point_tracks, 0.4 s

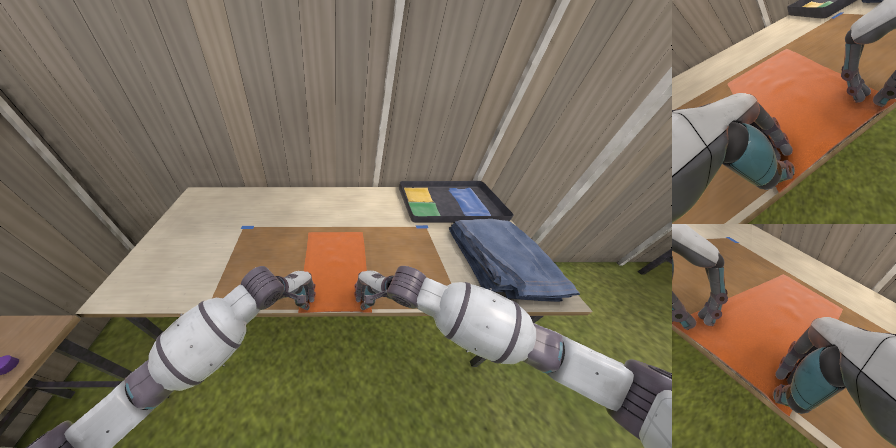R 92 269 782, -18 80 57, -25 -60 76, 10, tips 22 42 153, 30 73 154, 6 73 155. L -99 270 781, 19 80 57, -23 60 -77, 10, tips 22 -43 153, 30 -73 154, 6 -73 154. Base. Head 0 42. Camera 1549, 0 -74 -67
0: (370.8, 277.4, 0.714)
1: (362.9, 303.9, 0.770)
2: (360.0, 296.5, 0.793)
3: (0.022, 0.042, 0.153)
4: (0.030, 0.073, 0.154)
5: (0.006, 0.073, 0.155)
10: (297.0, 277.6, 0.713)
11: (305.3, 304.2, 0.770)
12: (308.1, 296.8, 0.792)
13: (0.022, -0.043, 0.153)
14: (0.030, -0.073, 0.154)
15: (0.006, -0.073, 0.154)
base: (0.000, 0.000, 0.000)
head: (-0.001, 0.732)

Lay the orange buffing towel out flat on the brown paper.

0: (371.2, 281.5, 0.705)
1: (363.2, 308.3, 0.761)
2: (360.1, 300.6, 0.784)
3: (0.022, 0.043, 0.153)
4: (0.030, 0.074, 0.155)
5: (0.006, 0.075, 0.155)
10: (296.2, 281.3, 0.703)
11: (304.6, 308.0, 0.760)
12: (307.5, 300.4, 0.783)
15: (0.006, -0.074, 0.155)
head: (-0.001, 0.731)
